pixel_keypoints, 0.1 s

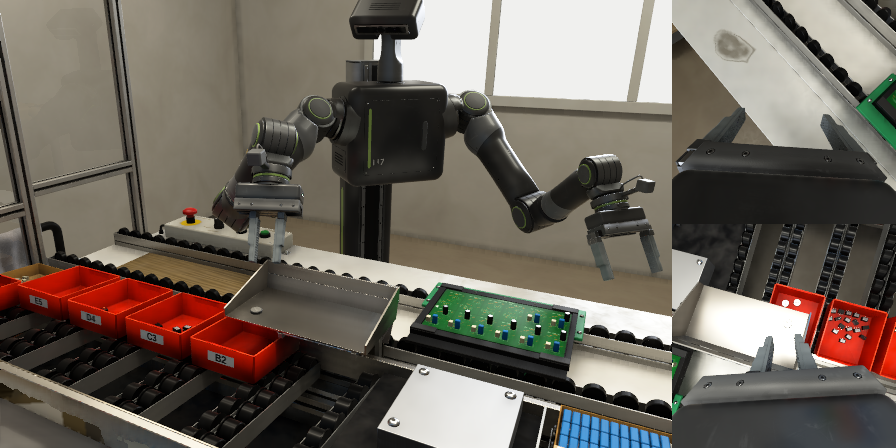R -119 53 903, -5 98 -21, -100 -3 9, 29. L 580 91 1055, 18 95 -25, -95 10 -30, 110. Camera 526, 0 -95 -32

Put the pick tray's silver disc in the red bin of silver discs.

R429467486438572486409570486 L774482500
